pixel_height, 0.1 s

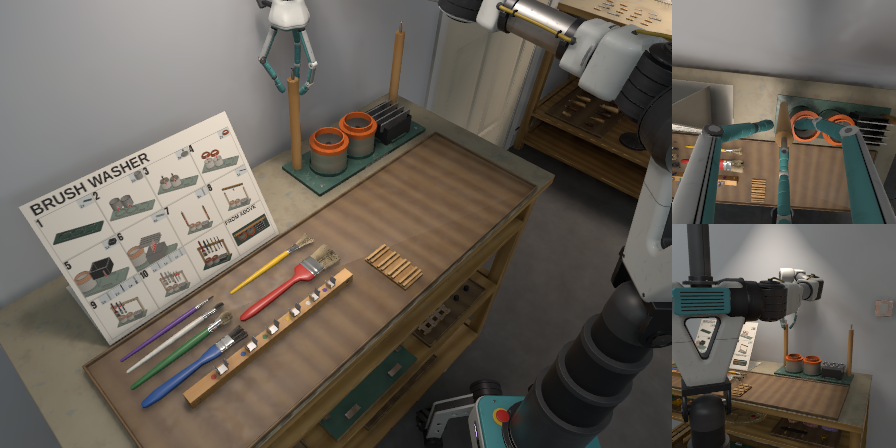R -88 598 1019, 0 100 0, 94 -1 35, 37, tips 0 -25 199, 22 13 200, -22 13 200. Base. Camera 851, 1 72 70, 100 -2 0

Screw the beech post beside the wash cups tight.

R292085254500500500494t500504501i495497500m505497500 B500500500
